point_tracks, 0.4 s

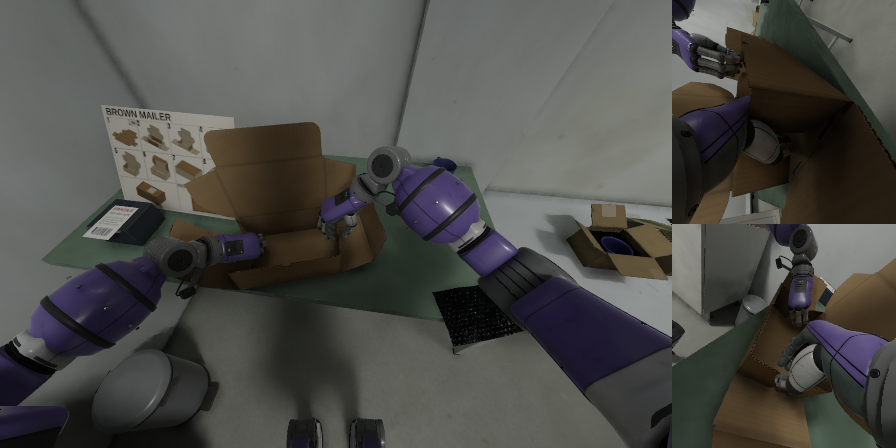R 6 28 568, 4 63 77, -100 6 0, 13, tips 14 34 123, 20 62 124, 5 63 126, -13 60 122. L -232 69 632, -12 2 99, -99 12 -12, 0, tips 21 -43 122, 19 -54 125, 5 -50 123, -12 -47 120. Base. Head 0 51. Camera 1371, 0 -63 -77
0: (335.7, 200.5, 0.475)
1: (343.9, 233.8, 0.568)
2: (330.8, 234.5, 0.568)
3: (0.014, 0.034, 0.123)
4: (0.020, 0.062, 0.124)
5: (0.005, 0.063, 0.126)
6: (-0.013, 0.060, 0.122)
10: (239.9, 251.9, 0.513)
11: (249.2, 247.9, 0.631)
12: (256.5, 247.0, 0.633)
13: (0.021, -0.043, 0.122)
14: (0.019, -0.054, 0.125)
15: (0.005, -0.050, 0.123)
16: (-0.012, -0.047, 0.120)
base: (0.000, 0.000, 0.000)
head: (0.000, 0.884)

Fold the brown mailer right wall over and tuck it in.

0: (362.4, 170.5, 0.431)
1: (360.5, 211.1, 0.529)
2: (342.6, 210.1, 0.524)
3: (0.015, 0.028, 0.124)
4: (0.021, 0.065, 0.125)
5: (0.004, 0.066, 0.126)
6: (-0.013, 0.067, 0.122)
10: (241.6, 256.0, 0.519)
11: (250.6, 250.8, 0.637)
12: (257.8, 249.9, 0.639)
13: (0.020, -0.070, 0.108)
14: (0.020, -0.035, 0.116)
15: (0.005, -0.048, 0.121)
